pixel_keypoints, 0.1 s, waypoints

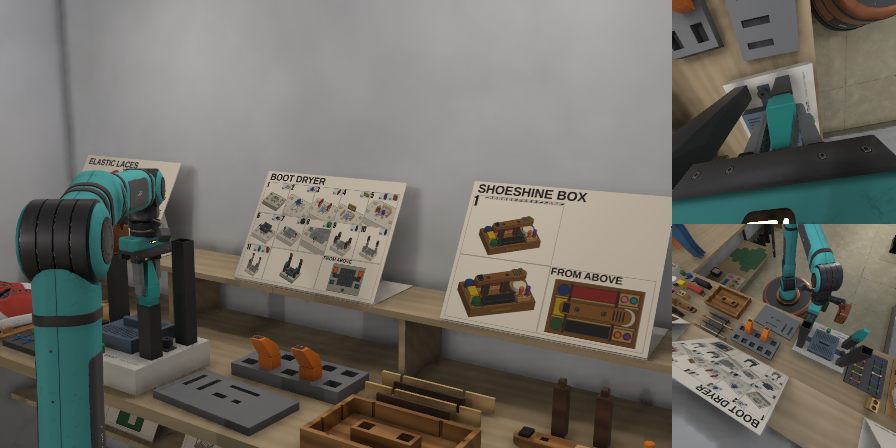R -418 141 1651, 0 98 20, -57 16 -81, 33. Camera 1461, 0 -98 -19

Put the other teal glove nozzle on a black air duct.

R309516501319592498305598503
